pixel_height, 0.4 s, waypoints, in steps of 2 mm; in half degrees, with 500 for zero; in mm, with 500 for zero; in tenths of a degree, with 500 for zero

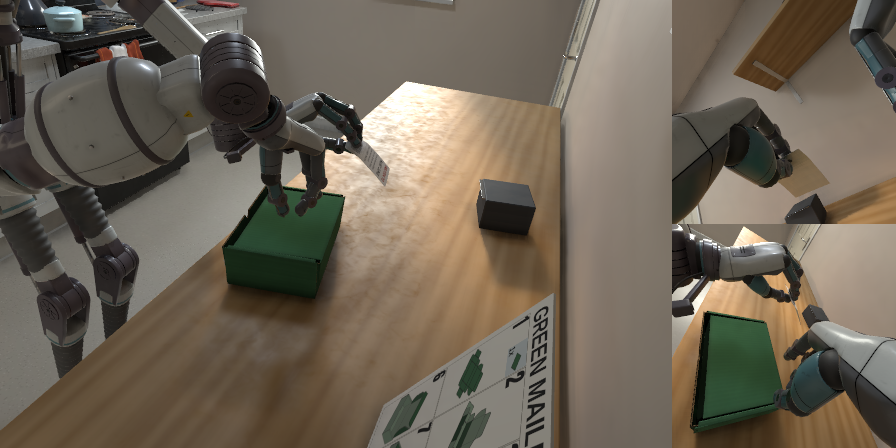R -47 385 689, 0 100 0, 71 0 70, 32, tips 22 42 153, 29 123 155, 6 65 155. L 55 354 888, 90 44 -9, -43 90 8, 0, tips 21 -49 153, 30 -65 154, 6 -67 153. Base. Camera 1416, 4 52 85, 100 -7 0

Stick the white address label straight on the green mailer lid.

R290201515500500500497t500504500i500505498m500500500 L318149527500500499501t500492498i500505498m499502499 B500500500
